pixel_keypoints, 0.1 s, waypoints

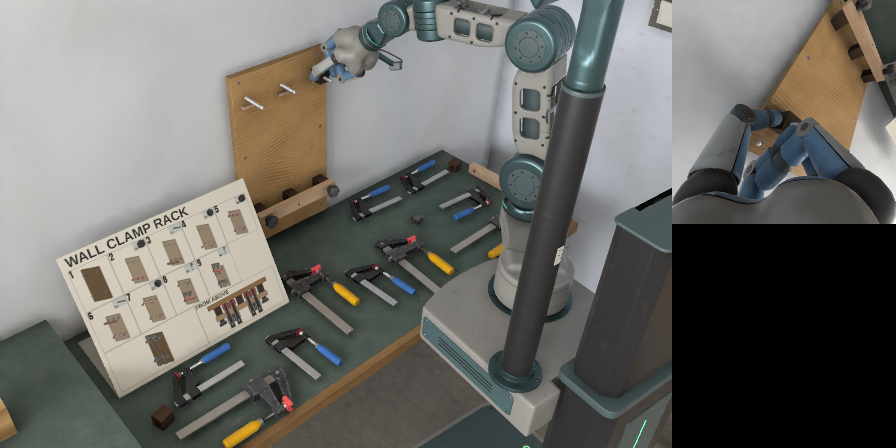R -24 -342 1577, -58 26 77, -67 38 -63, 25, tips 0 -17 157, -23 0 96, 0 27 160, 16 0 124. Base. Camera 1119, 0 -79 -61

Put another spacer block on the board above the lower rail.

R519235501492269498483274504t500501499i500500503m500497499r504500495 B500500500
